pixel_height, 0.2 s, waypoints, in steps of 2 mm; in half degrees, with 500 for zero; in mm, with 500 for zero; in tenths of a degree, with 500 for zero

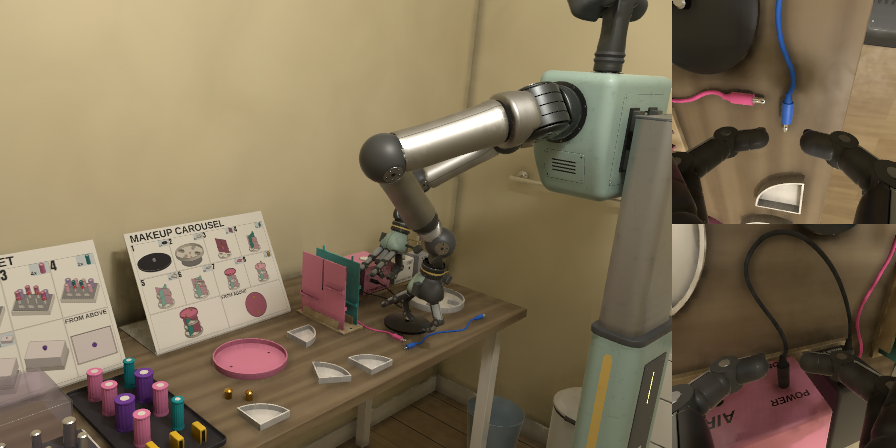R 183 638 1708, -25 94 -24, -62 -34 -70, 22, tips 0 -21 129, 23 101 130, 0 19 131, -23 101 130. L 244 649 1413, -14 99 10, 66 17 -74, 23, tips 0 21 129, 23 -103 129, 0 -19 130, -23 -103 129. Base. Camera 1492, 2 27 96, 100 -6 0

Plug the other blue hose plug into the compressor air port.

R394272439500503499501t500500500i500501499m500501500r500501499 L416324421500500500499t500501500i500500500m500500500r500500500 B500500500
